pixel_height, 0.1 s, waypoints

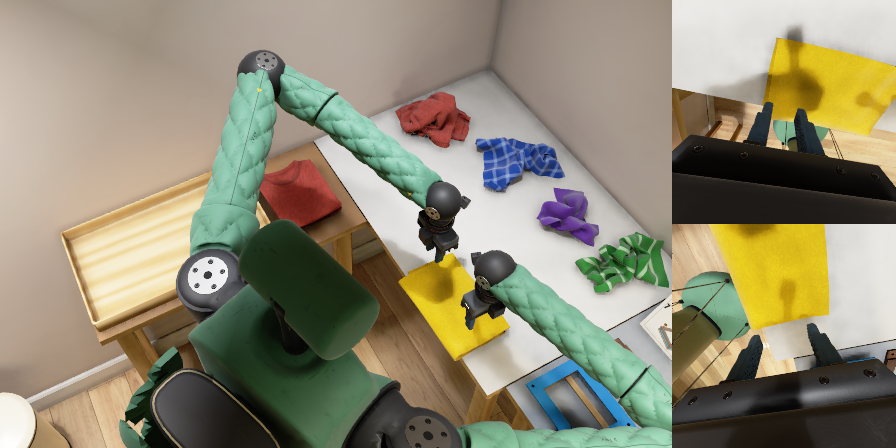R 288 1499 776, 0 100 -1, 89 0 46, 60. L 192 1498 960, 0 100 -1, 46 0 -89, 30. Base. Camera 1620, -3 82 57, 100 4 0

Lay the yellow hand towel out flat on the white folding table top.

R482317119501499500500 L434251122500500500500 B468512498
